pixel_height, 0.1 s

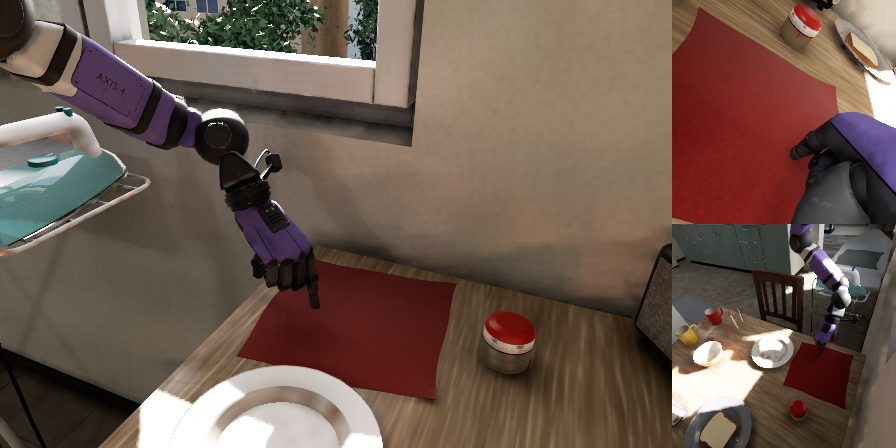R -67 435 626, -6 100 5, 78 7 -62, 65, tips 15 -10 122, 16 103 119, 6 37 87, -9 32 79, -18 32 70. Base. Camera 466, 1 46 89, 100 -2 0

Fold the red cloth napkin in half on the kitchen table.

R285293017500500500501t500500500i500500500m500500500r500500499l500500500
